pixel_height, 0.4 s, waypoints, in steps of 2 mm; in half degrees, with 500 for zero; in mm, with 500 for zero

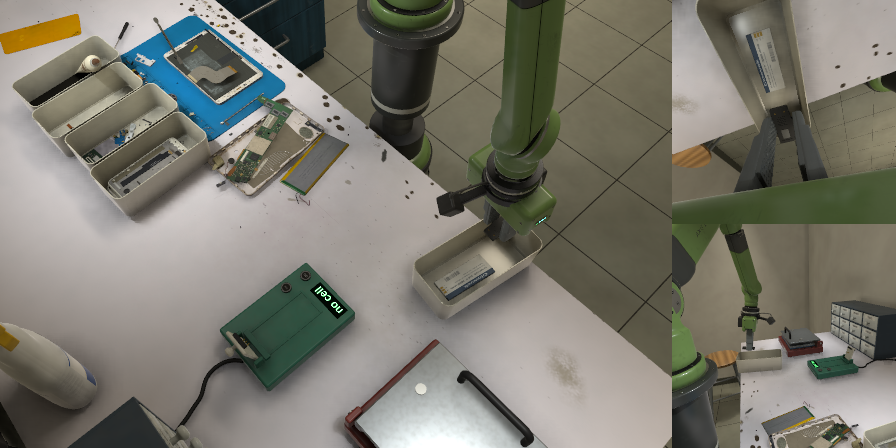R 217 697 417, 12 99 8, -54 0 84, 22. Camera 1533, -2 85 52, 100 2 0

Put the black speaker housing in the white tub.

R500232413500500500494
